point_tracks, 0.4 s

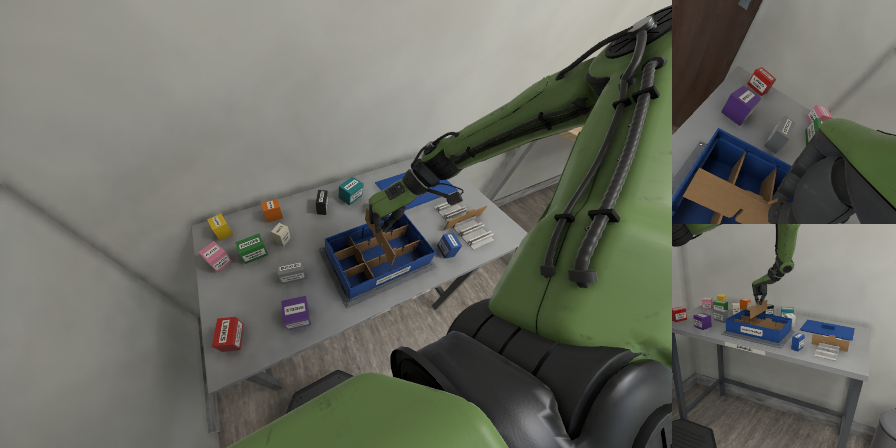R 116 12 633, -6 62 78, -97 15 -20, 0, tips 15 39 124, 17 52 126, 6 44 63, -10 43 56. Base. Head -25 52. Camera 664, 0 -61 -79
0: (390.5, 194.9, 0.539)
1: (382.9, 226.9, 0.635)
2: (375.8, 228.1, 0.631)
3: (0.015, 0.039, 0.124)
4: (0.017, 0.052, 0.126)
5: (0.006, 0.044, 0.063)
6: (-0.010, 0.043, 0.056)
base: (0.000, 0.000, 0.000)
head: (-0.438, 0.909)

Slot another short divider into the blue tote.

0: (390.7, 196.4, 0.536)
1: (382.7, 228.6, 0.631)
2: (375.6, 229.9, 0.627)
3: (0.018, 0.050, 0.120)
4: (0.018, 0.041, 0.122)
5: (0.006, 0.045, 0.063)
